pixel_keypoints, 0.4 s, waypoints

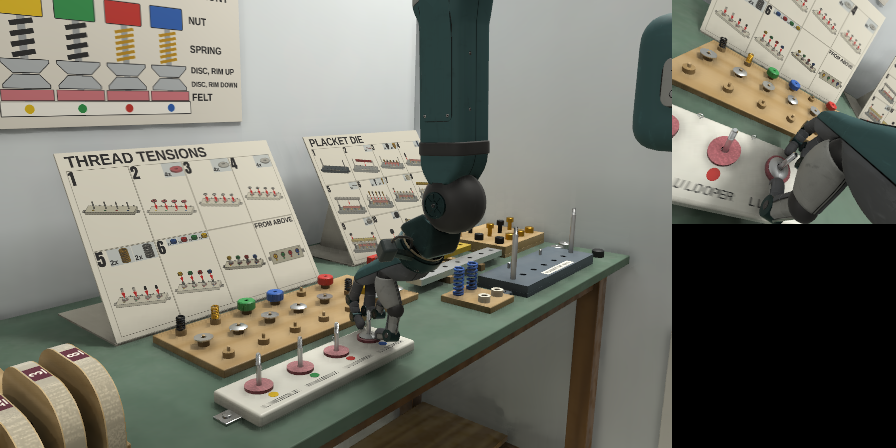R 48 157 837, -12 98 13, -49 -17 85, 21, tips 17 22 106, 17 72 108, 6 43 70. Camera 341, 0 -98 -20

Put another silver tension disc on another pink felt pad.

R544539500542672497524655502t500499500i499500499m500500503
